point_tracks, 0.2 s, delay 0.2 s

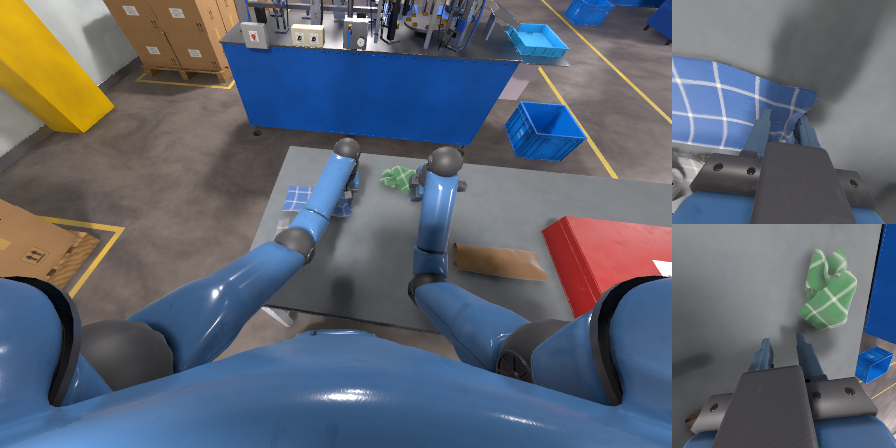R 271 -105 759, 4 19 98, 12 -98 18, 35. L 30 -93 838, -1 53 85, 99 12 -6, 37. Base. Head 0 58. Camera 1482, 0 -53 -85
0: (427.8, 178.2, 0.642)
1: (414.4, 199.7, 0.754)
2: (415.4, 184.2, 0.764)
10: (344.5, 175.4, 0.736)
11: (350.5, 199.0, 0.836)
12: (335.5, 197.3, 0.840)
base: (0.000, 0.000, 0.000)
head: (-0.001, 1.013)

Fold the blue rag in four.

10: (345.2, 175.2, 0.736)
11: (352.3, 198.8, 0.837)
12: (334.9, 196.8, 0.841)
